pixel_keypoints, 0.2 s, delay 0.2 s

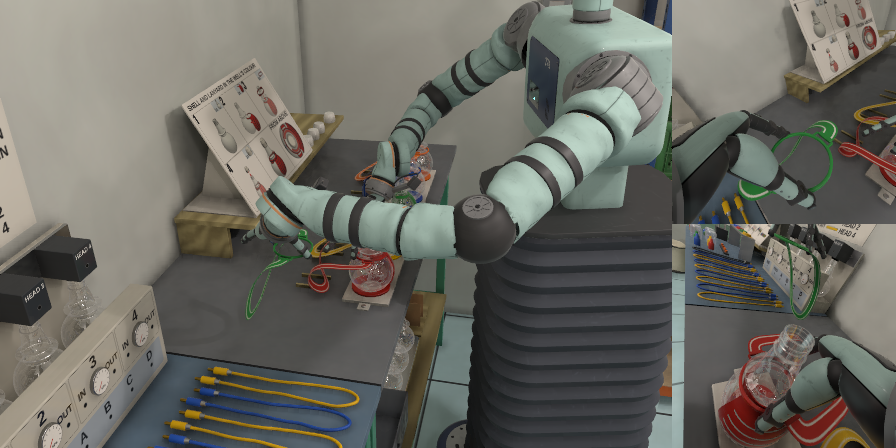R 70 53 1391, 17 98 13, -91 21 -37, 81, tips 8 2 106, 22 81 107, 4 132 82. L -83 44 1168, 38 54 75, 84 15 -53, 81, tips 10 -1 106, 23 -79 107, 4 -129 85. Base. Camera 1596, -5 -88 -47

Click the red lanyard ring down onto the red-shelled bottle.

R523454500552529500511544501t506510502i499494501m500500500 L421480500474543501431529499t501492501i499505501 B500500500
